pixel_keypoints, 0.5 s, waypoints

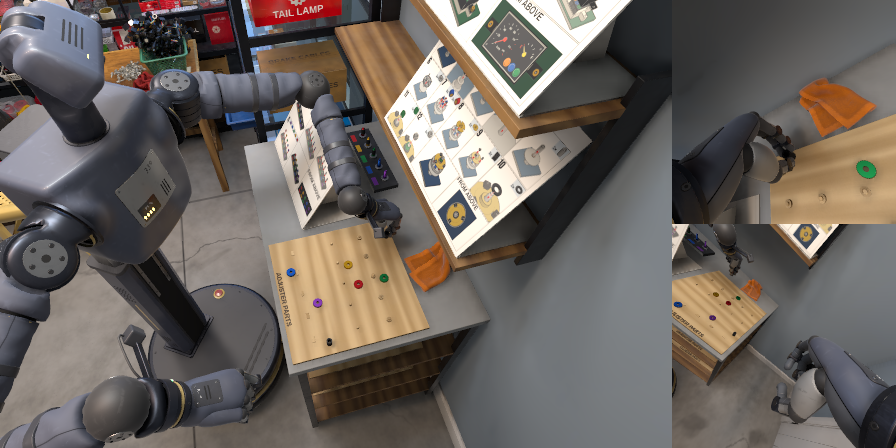R -173 294 689, 1 58 81, 93 -31 21, 11, tips 17 28 107, 17 66 108, 6 43 74, -10 40 66, -21 39 60. L 147 25 1191, 3 58 81, -89 39 -24, 6, tips 15 -35 124, 24 -55 126, 7 -55 125, -10 -43 56, -22 -42 51. Base. Camera 1082, -1 -58 -81

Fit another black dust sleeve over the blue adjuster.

R379731500386766499407753501t500500500i500500500m500500499r500500500l500500499 L567414573561455567565451568t501490496i498506498m499506497r500500500l500500500 B500500500
